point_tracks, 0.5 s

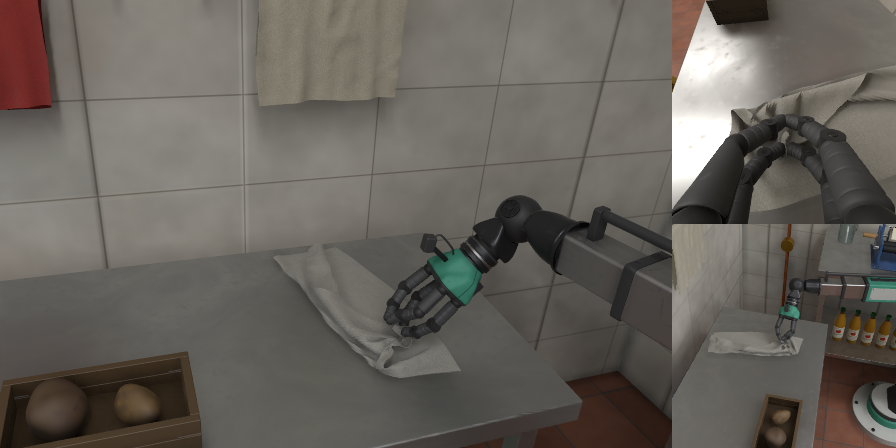R 104 157 995, -72 67 18, -21 -46 87, 0, tips 18 -3 148, 18 6 149, -18 10 147, -18 -5 147. Camera 1350, 5 -89 -46
0: (456.3, 271.7, 0.973)
1: (401.7, 324.3, 0.986)
2: (398.0, 316.9, 1.004)
3: (0.018, -0.003, 0.148)
4: (0.018, 0.006, 0.149)
5: (-0.018, 0.010, 0.147)
6: (-0.018, -0.005, 0.147)

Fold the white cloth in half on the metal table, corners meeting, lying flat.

0: (485.8, 281.7, 0.952)
1: (426.1, 329.2, 0.979)
2: (424.4, 321.7, 0.997)
3: (0.018, 0.027, 0.127)
4: (0.018, -0.035, 0.117)
5: (-0.018, -0.030, 0.120)
6: (-0.018, 0.034, 0.118)
